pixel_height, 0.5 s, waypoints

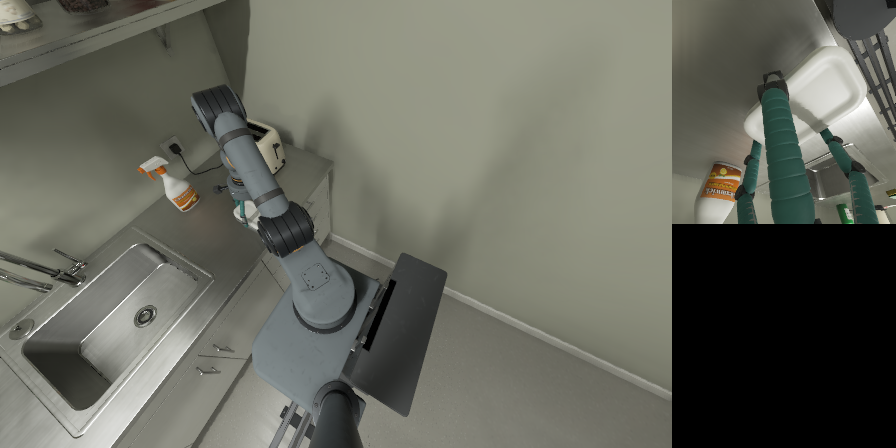R -365 777 549, -17 99 -3, 85 13 -51, 114. Base. Camera 847, 0 84 54, 100 0 0

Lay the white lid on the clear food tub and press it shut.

R247213070500500500488
